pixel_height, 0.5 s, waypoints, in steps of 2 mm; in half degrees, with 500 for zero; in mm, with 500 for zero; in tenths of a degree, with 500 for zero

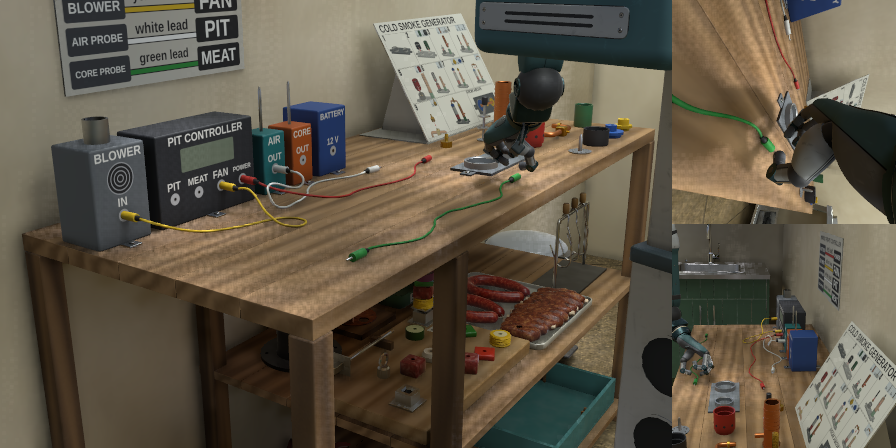R 332 365 1484, 43 82 39, -63 -4 77, 15, tips 17 26 106, 17 68 108, 6 44 74. Base. Camera 1192, -1 30 95, 100 2 0

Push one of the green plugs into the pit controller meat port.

R515181400500500500501t500500500i500500500m500500500 B500500501
